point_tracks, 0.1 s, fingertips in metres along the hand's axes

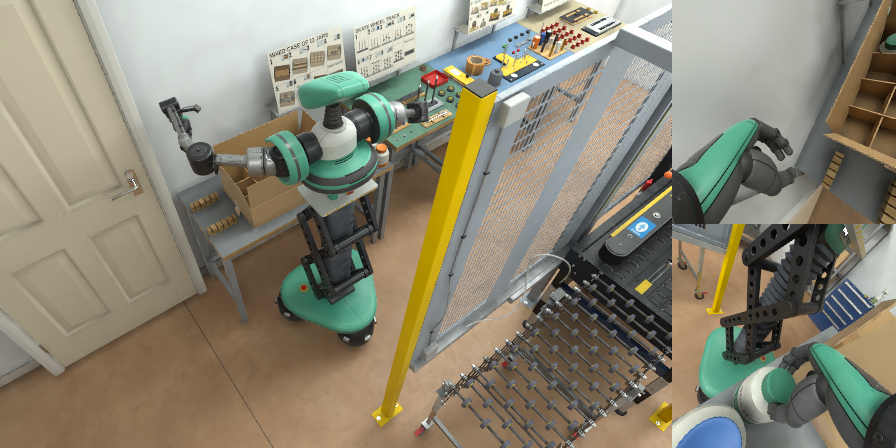R 75 -304 2374, -2 68 73, -42 66 -62, 49, tips 15 15 124, 24 79 125, 6 79 125, -10 40 65, -22 39 59. L -654 -376 2079, 2 81 59, 10 58 -81, 17, tips 15 -31 124, 24 -62 125, 6 -63 125, -10 -40 66, -21 -39 59. Base. Camera 1765, 1 -63 -78
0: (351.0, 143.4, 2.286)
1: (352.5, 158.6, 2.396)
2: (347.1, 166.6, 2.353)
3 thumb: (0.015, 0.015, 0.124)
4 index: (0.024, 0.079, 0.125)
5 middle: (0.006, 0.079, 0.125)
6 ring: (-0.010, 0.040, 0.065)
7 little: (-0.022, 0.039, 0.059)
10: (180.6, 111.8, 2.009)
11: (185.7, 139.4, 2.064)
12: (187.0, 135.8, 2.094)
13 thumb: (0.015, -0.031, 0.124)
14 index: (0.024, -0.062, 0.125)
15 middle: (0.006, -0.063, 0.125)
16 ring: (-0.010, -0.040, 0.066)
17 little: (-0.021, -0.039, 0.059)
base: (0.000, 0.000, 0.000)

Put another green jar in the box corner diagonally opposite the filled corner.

0: (351.0, 143.4, 2.286)
1: (351.9, 159.5, 2.391)
2: (347.7, 165.6, 2.357)
3 thumb: (0.016, 0.039, 0.120)
4 index: (0.023, 0.067, 0.124)
5 middle: (0.006, 0.068, 0.123)
6 ring: (-0.010, 0.040, 0.062)
7 little: (-0.021, 0.040, 0.056)
10: (180.6, 111.8, 2.009)
11: (185.7, 139.5, 2.064)
12: (187.0, 135.8, 2.094)
15 middle: (0.007, -0.063, 0.125)
17 little: (-0.021, -0.040, 0.059)
